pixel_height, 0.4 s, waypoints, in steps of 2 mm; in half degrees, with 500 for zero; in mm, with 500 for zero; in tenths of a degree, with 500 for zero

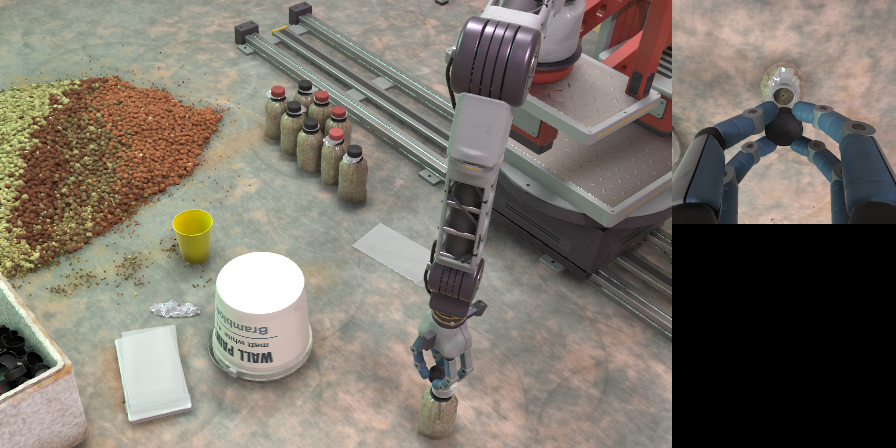R 226 1235 1010, 0 100 0, 64 0 -77, 12, tips 20 -12 145, 18 16 145, -18 13 145, -18 -15 145. Base. Camera 1413, 2 66 75, 100 -3 0

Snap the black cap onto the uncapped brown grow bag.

R442373083500500500488t499511495i500480491m500482492r500520491 B500500500
